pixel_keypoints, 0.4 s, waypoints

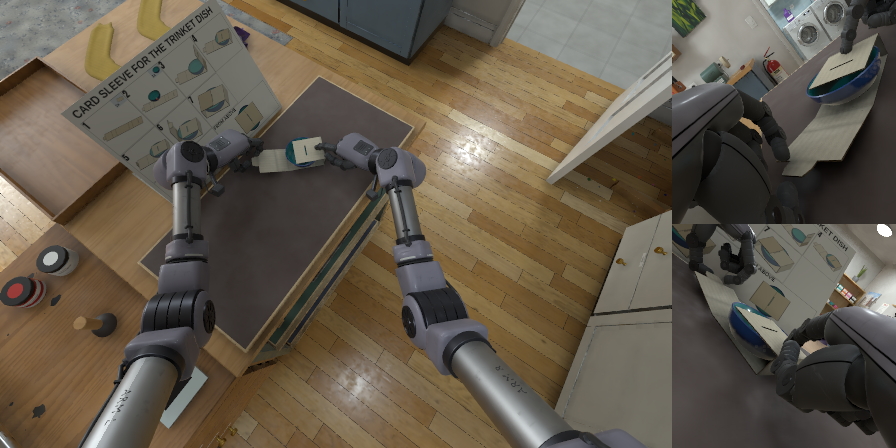R 1 -171 825, -38 4 92, -69 -67 -26, 0, tips 33 78 94, 26 110 121, 5 40 64, -11 38 59, -27 36 54. L -224 -179 819, 23 6 97, -57 81 9, 9, tips 16 -29 108, 22 -62 108, 5 -43 74, -11 -40 66, -27 -37 59. Base. Camera 727, 0 -36 -93

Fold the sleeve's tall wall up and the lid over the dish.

R519389504502412504497404504t500500500i499492503m500500500r500500501l500500500 L395381503415410503423393502t500500501i500498501m500500500r500500500l500500500
